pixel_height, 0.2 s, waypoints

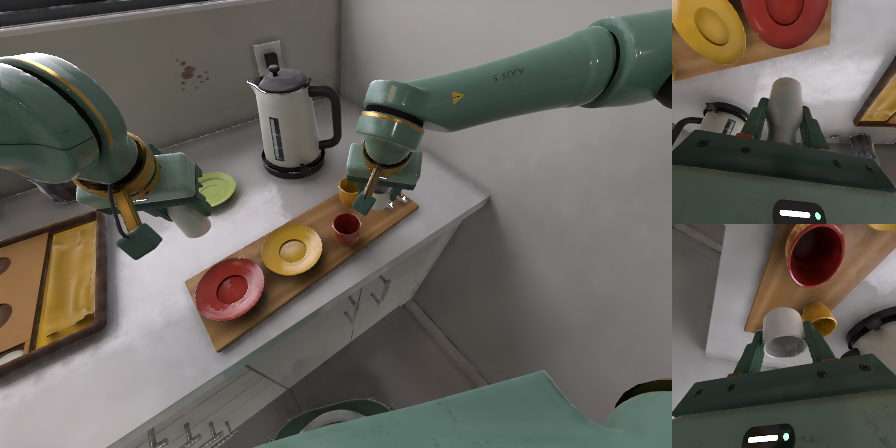R 83 343 350, 7 93 36, -98 0 20, 52. L -233 289 252, -7 92 37, -98 0 -19, 43. Base. Head -12 52. Camera 449, 0 79 62, 100 0 0

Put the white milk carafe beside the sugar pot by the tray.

R377191106500500500490 L186210160500500500490 B500502501 E500500
